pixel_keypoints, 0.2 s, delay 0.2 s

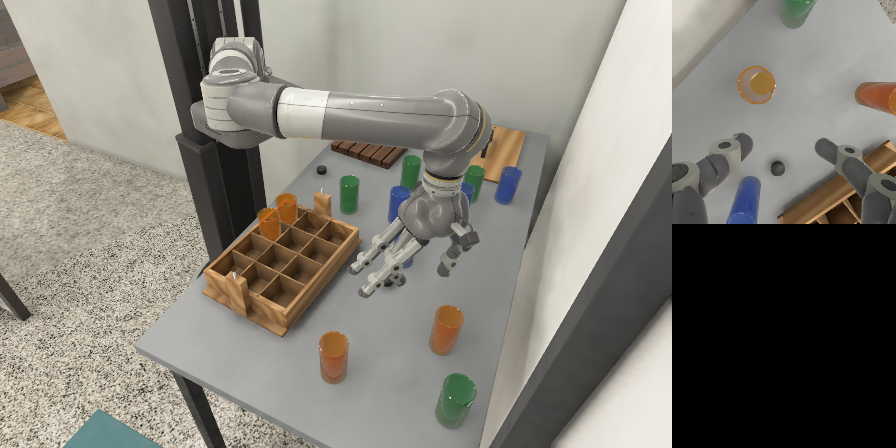R 157 86 775, -4 82 58, -95 15 -28, 65, tips 0 -45 175, 30 125 157, 0 43 178, -30 122 159. Base. Camera 741, 0 -75 -66

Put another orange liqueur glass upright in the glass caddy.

R629534491637607490593623486t500500500i500499501m500501500r500504497 B500500500
